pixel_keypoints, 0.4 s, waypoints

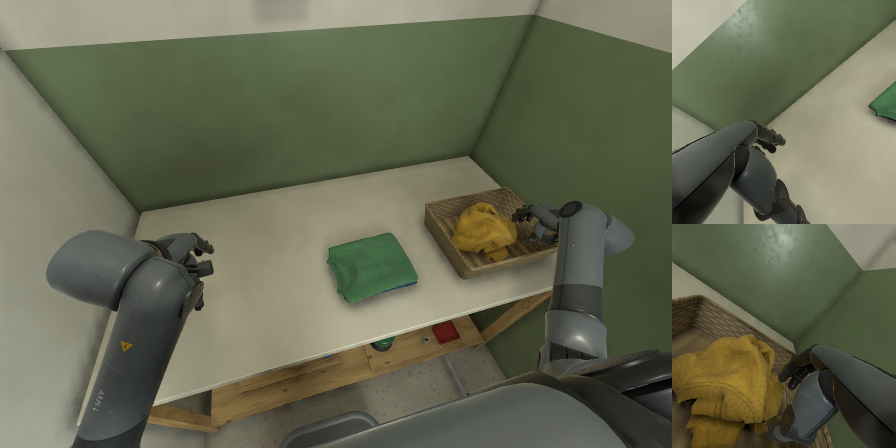R 558 14 778, 0 45 89, 0 -89 45, 50, tips 17 14 124, 27 80 125, 6 80 125, -16 80 121. L -260 97 498, 0 66 75, 25 73 -64, 96, tips 17 13 122, 29 -106 123, 6 -107 125, -18 -107 121. Base. Head -14 49. Camera 1482, 0 -66 -75

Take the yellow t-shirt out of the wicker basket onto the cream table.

R696498569675540559667506561t500500500i500499500m500500500r500500500 L335515500 B500500500 E500500
